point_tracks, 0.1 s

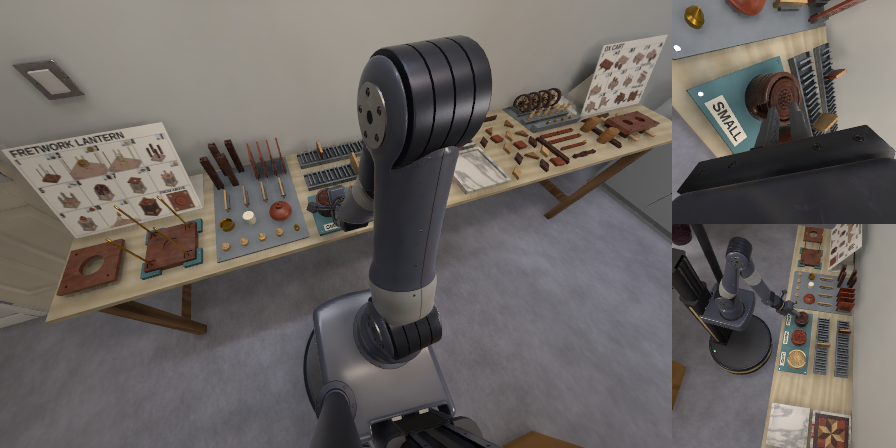R -15 -77 746, -24 -25 94, -21 -93 -30, 17. Base. Head -12 57. Camera 1486, 0 -54 -84
0: (340.0, 206.4, 0.633)
1: (331.7, 205.2, 0.751)
2: (329.3, 194.5, 0.740)
base: (0.000, 0.000, 0.000)
head: (-0.202, 1.001)

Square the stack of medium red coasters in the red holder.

0: (341.0, 207.3, 0.622)
1: (332.4, 205.9, 0.740)
2: (330.0, 195.1, 0.729)
